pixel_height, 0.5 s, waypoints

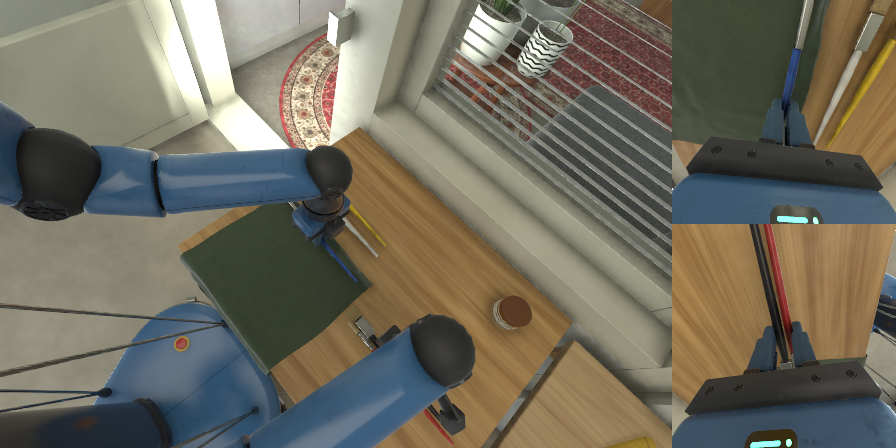R 151 611 39, -1 100 0, -76 0 -65, 25. L 25 629 278, 0 100 0, 76 0 65, 10. Base. Camera 679, 9 90 43, 100 -9 0

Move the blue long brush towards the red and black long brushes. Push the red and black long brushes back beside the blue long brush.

R378355071500500500496 L312244022500500500490
